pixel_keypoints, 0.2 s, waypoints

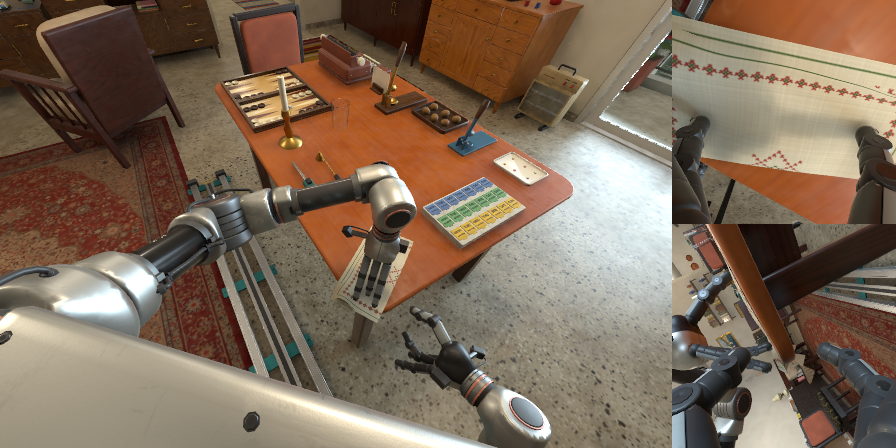R 174 234 609, -53 -43 73, -11 89 44, 59, tips 0 -40 145, 23 102 129, 0 37 146, -23 102 129. L 107 108 684, 0 62 78, 38 -73 57, 126, tips 0 76 145, 23 -102 129, 0 -74 146, -23 -103 129. Base. Head 14 52. Camera 621, 0 -62 -78

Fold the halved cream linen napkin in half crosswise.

R619714500578629498570670502t500500500i500500500m500500500r500500500 L546525494545531497534604492t500501500i500500500m500500501r500500500 B500500500
